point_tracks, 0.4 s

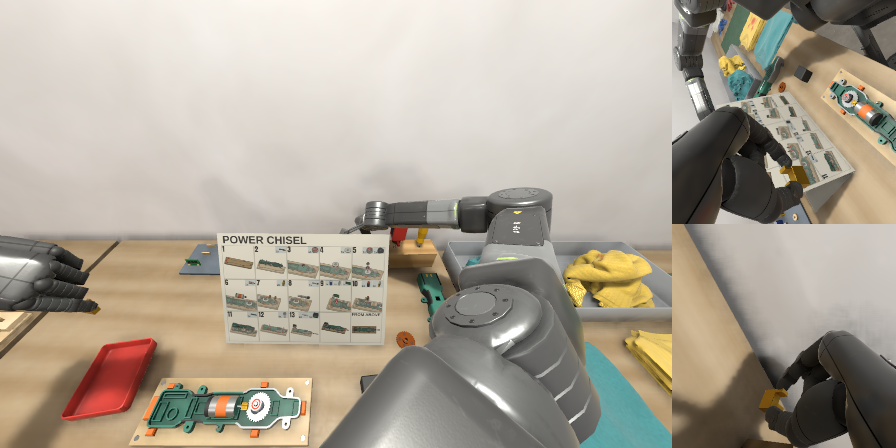R 114 52 837, 26 67 69, -35 -60 71, 8, tips 15 31 124, 15 63 125, 7 45 63, -10 41 56, -22 42 51. L -372 114 327, 2 51 86, -99 -13 10, 7, tips 16 -31 124, 16 -63 125, 7 -45 63, -10 -43 56, -22 -41 51. Base. Head -43 40. Camera 640, 0 -76 -64
0: (359.9, 214.4, 0.754)
1: (367.6, 239.6, 0.828)
2: (364.2, 234.8, 0.847)
3: (0.015, 0.031, 0.124)
4: (0.015, 0.063, 0.125)
5: (0.007, 0.045, 0.063)
6: (-0.010, 0.041, 0.056)
7: (-0.022, 0.042, 0.051)
10: (-45.5, 276.3, 0.224)
11: (67.8, 300.7, 0.329)
12: (84.4, 303.8, 0.326)
13: (0.016, -0.031, 0.124)
14: (0.016, -0.063, 0.125)
15: (0.007, -0.045, 0.063)
16: (-0.010, -0.043, 0.056)
17: (-0.022, -0.041, 0.051)
base: (0.000, 0.000, 0.000)
head: (-0.752, 0.699)

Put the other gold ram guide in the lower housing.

0: (360.3, 208.5, 0.732)
1: (367.7, 234.3, 0.808)
2: (365.2, 230.7, 0.822)
3: (0.016, 0.044, 0.121)
4: (0.017, 0.051, 0.122)
5: (0.007, 0.044, 0.064)
6: (-0.010, 0.043, 0.055)
7: (-0.021, 0.041, 0.052)
10: (-45.5, 276.2, 0.224)
11: (70.0, 301.1, 0.328)
12: (82.1, 303.4, 0.326)
13: (0.017, -0.042, 0.121)
14: (0.017, -0.050, 0.121)
15: (0.006, -0.044, 0.063)
17: (-0.021, -0.041, 0.051)
